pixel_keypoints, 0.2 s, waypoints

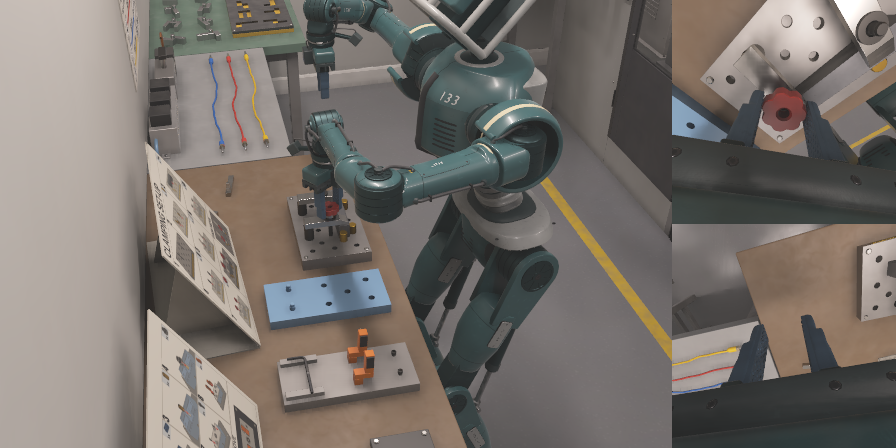R -31 -333 1984, 3 81 58, 17 57 -80, 35. L -15 -35 1782, 3 81 58, 70 -44 56, 41. Base. Camera 1108, -3 -81 -58

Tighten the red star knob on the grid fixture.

R484231500485292500488306500 L490405501507466500478483501
